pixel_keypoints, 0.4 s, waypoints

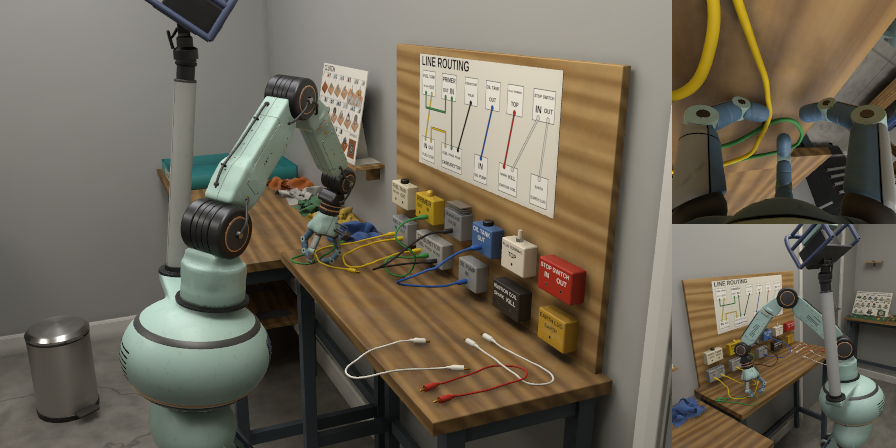R -63 108 2045, -28 93 23, -94 -21 -28, 37, tips 0 -27 132, 23 14 132, -22 13 132. Base. Camera 714, -2 -96 -29

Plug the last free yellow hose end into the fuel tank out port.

R489497500487558500468552500t500500500i500500500m500500500 B500500500
